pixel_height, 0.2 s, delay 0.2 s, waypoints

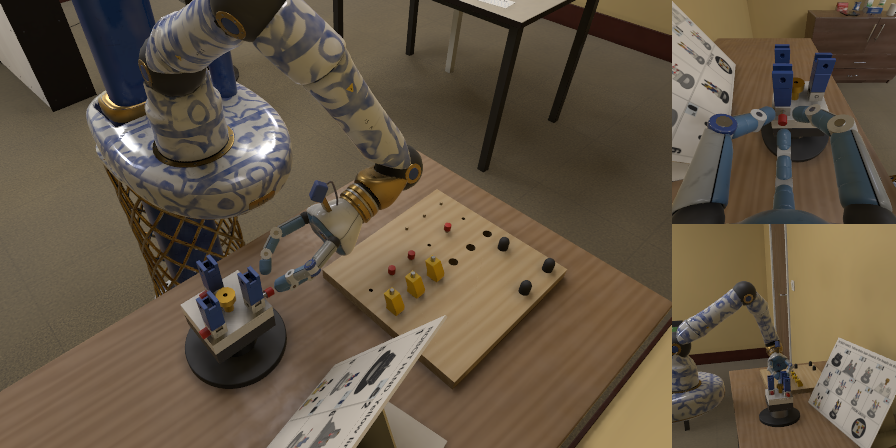R -95 576 466, -73 31 -61, -44 47 77, 24, tips 0 -20 146, 17 10 147, -18 10 147. Base. Camera 704, -1 71 71, 100 2 0

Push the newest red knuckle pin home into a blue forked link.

R276274134500500500501t500500500i501500500m500500500 B500500500
